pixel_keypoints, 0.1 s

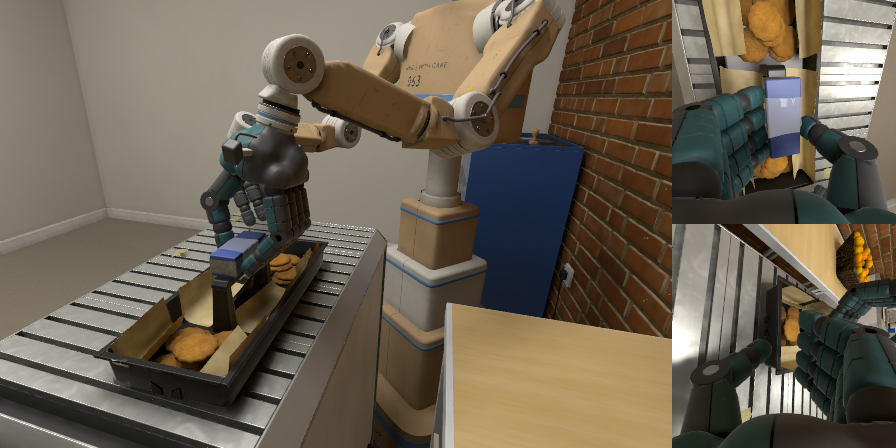R -136 -19 760, 34 80 -49, -15 -47 -87, 33, tips 0 -31 180, 43 28 183, 14 28 183, -14 28 183, -43 28 183. L -140 30 549, -31 92 26, -93 -35 15, 38, tips 0 30 180, 43 -33 183, 14 -33 183, -14 -33 183, -43 -33 183. Camera 326, 2 -94 -34

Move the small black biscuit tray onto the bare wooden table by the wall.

R424435489441507491433488483t500499500i500500500m500500500r500500500l500500500 L425418476390517497426539499t500500500i500499500m500499500r500499500l500499500
